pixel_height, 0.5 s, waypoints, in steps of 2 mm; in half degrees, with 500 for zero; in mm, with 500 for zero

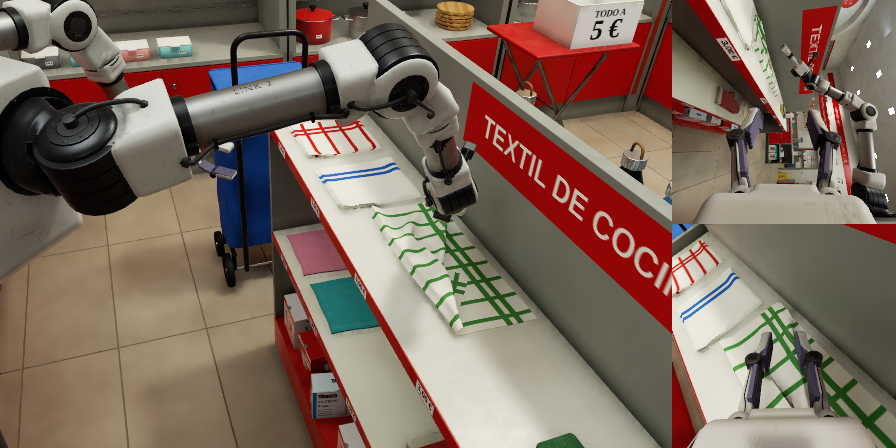R 247 691 1045, 15 61 78, 94 16 -31, 30. L -207 676 1154, 94 5 -35, 0 -99 -15, 60. Camera 1686, 2 59 81, 100 -3 0

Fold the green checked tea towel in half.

R464249491489472483502 L227160505500500500500
